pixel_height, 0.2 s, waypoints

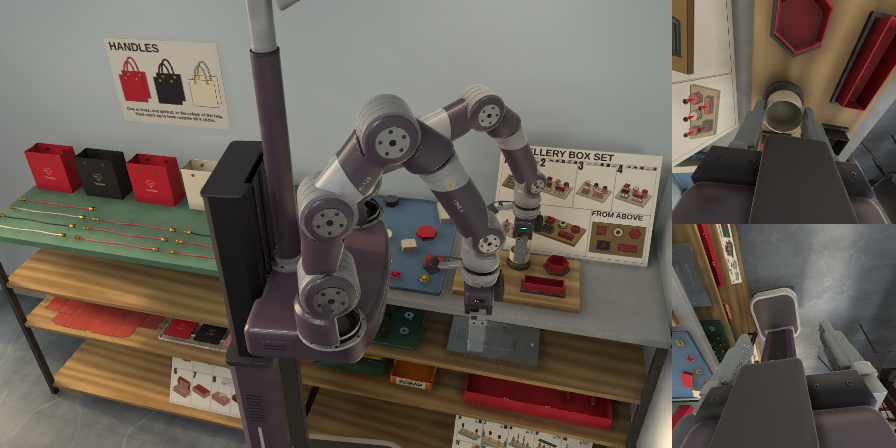R 220 871 893, 0 100 0, -15 0 -99, 94. L 440 1056 1364, -1 100 0, -29 0 -96, 51. Base. Camera 1122, -3 57 82, 100 6 0

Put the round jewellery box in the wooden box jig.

R473325251 L519252058500500499495 B500500500
